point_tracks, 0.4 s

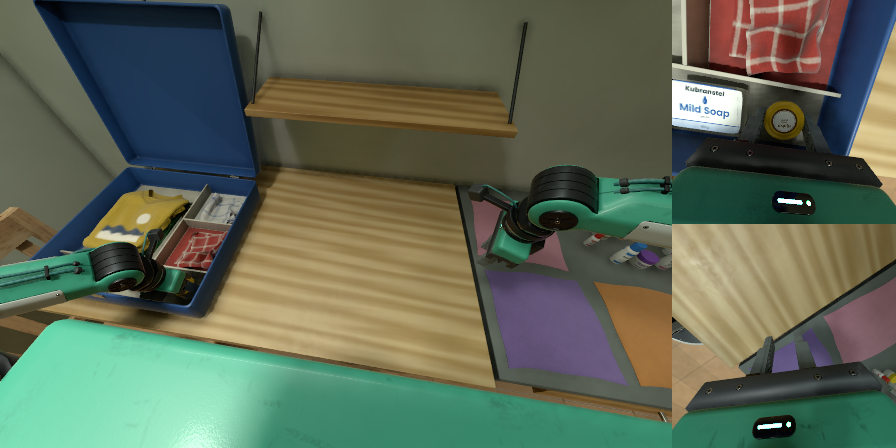R 322 63 533, 3 47 88, 51 -76 40, 30. L -394 165 647, 4 42 91, 99 11 -10, 53. Base. Head 9 52. Camera 648, 0 -62 -78
0: (519.9, 226.4, 0.428)
1: (481.7, 261.7, 0.523)
2: (487.9, 243.0, 0.543)
10: (151.0, 276.3, 0.538)
11: (197.1, 288.3, 0.644)
12: (171.0, 284.4, 0.651)
base: (0.000, 0.000, 0.000)
head: (0.152, 0.899)

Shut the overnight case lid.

0: (519.9, 226.3, 0.428)
1: (481.6, 261.6, 0.523)
2: (487.8, 243.0, 0.543)
10: (147.7, 275.4, 0.531)
11: (197.1, 288.1, 0.636)
12: (166.4, 283.5, 0.644)
head: (0.149, 0.899)
